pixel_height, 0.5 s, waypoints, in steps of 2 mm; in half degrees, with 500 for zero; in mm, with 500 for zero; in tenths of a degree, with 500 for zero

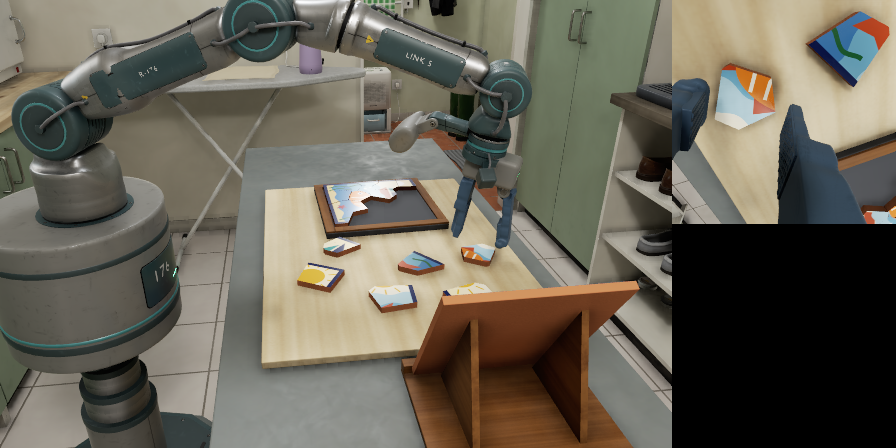R 207 434 861, -16 98 8, -89 -18 42, 60. Base. Camera 1355, -1 44 90, 100 2 0

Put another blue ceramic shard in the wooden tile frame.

R460243446 B500500500
